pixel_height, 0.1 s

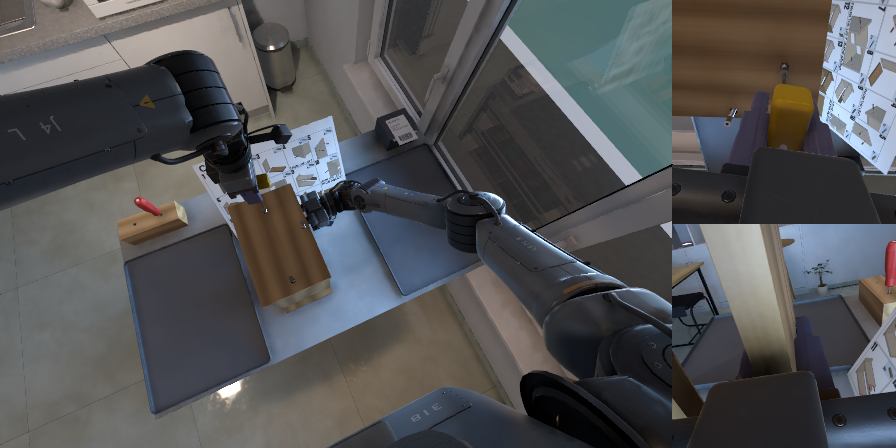R -149 742 258, -91 -1 -41, -41 0 91, 20. L -166 521 251, 0 100 -1, -26 1 97, 26. Base. Camera 963, 0 94 33, 100 0 0

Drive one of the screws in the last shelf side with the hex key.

R280223221500499499480 L253192433501555499474 B500500500
